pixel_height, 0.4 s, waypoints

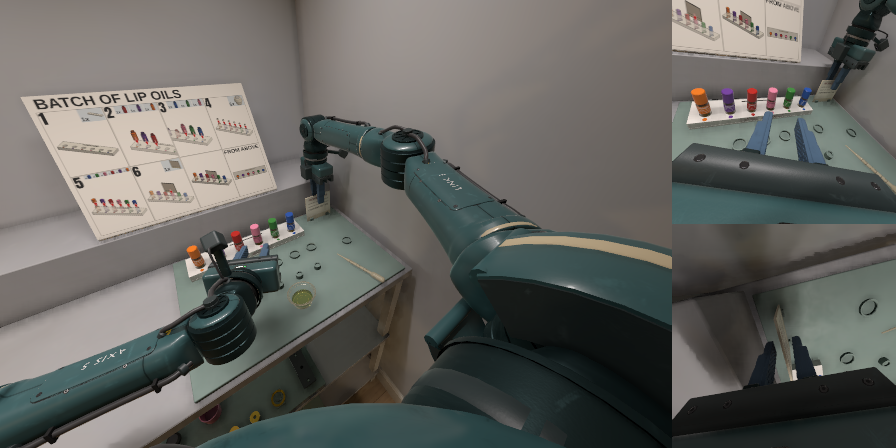R -58 370 617, 0 100 0, 57 0 -82, 24. L -168 329 333, -16 31 94, 99 0 16, 32. Base. Head -37 38. Camera 456, 0 61 79, 100 0 0

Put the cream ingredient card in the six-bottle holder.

R317196086500499499476 L254250127500500499500 B500501500 E501500
